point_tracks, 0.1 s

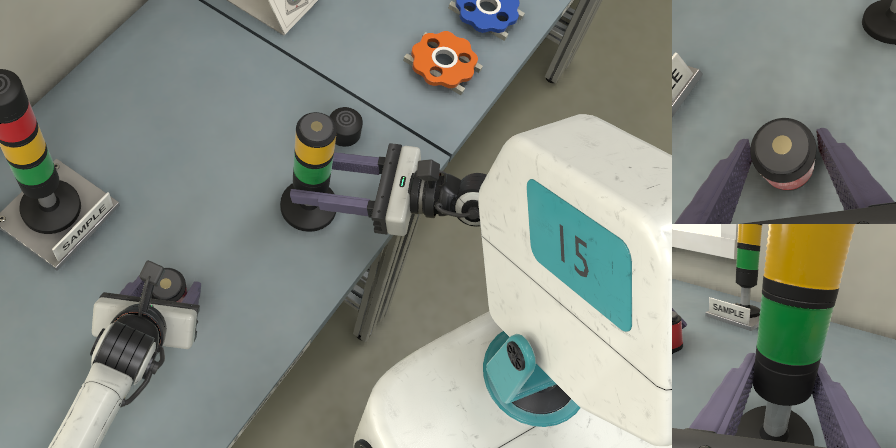R -47 -69 1344, -97 -13 22, 22 -86 46, 55. L -244 93 1306, 2 -23 97, 99 14 1, 68. Base. Camera 1249, 7 -46 -89
0: (381.8, 186.8, 1.317)
1: (297.5, 198.2, 1.326)
2: (309.4, 156.4, 1.361)
10: (149.0, 314.2, 1.189)
11: (197.4, 291.2, 1.306)
12: (137.1, 283.0, 1.305)
base: (0.000, 0.000, 0.000)

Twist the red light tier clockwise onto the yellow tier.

0: (382.1, 187.0, 1.317)
1: (298.7, 194.9, 1.329)
2: (308.8, 159.8, 1.358)
10: (149.1, 314.1, 1.189)
11: (188.9, 290.0, 1.306)
12: (145.9, 284.1, 1.305)
